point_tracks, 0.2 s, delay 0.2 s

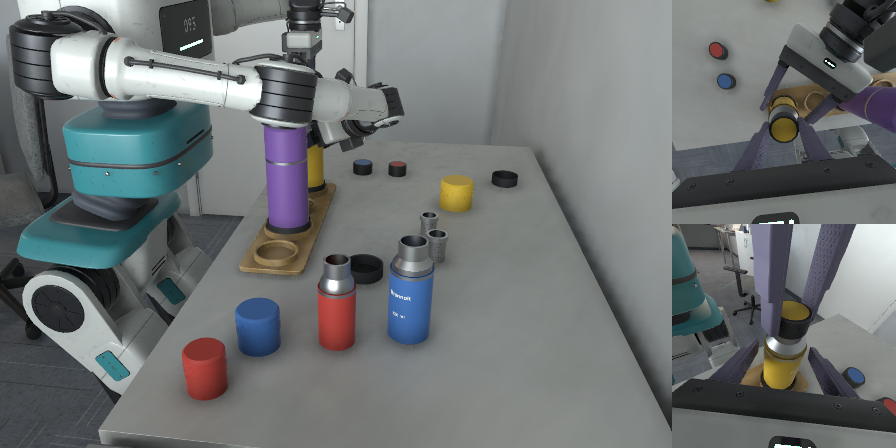R -61 -166 1261, -57 17 80, 75 -28 60, 92. L -61 -234 1227, 0 90 43, -15 42 -89, 50. Base. Camera 501, 0 -90 -43
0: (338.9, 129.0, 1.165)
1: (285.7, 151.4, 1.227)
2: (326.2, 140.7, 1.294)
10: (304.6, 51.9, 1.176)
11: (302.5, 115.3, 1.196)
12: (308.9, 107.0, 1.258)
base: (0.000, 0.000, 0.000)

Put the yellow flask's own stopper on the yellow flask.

0: (338.7, 128.9, 1.165)
1: (294.6, 149.0, 1.242)
2: (317.8, 142.9, 1.280)
10: (304.6, 52.4, 1.177)
11: (303.0, 115.1, 1.201)
12: (308.5, 107.9, 1.254)
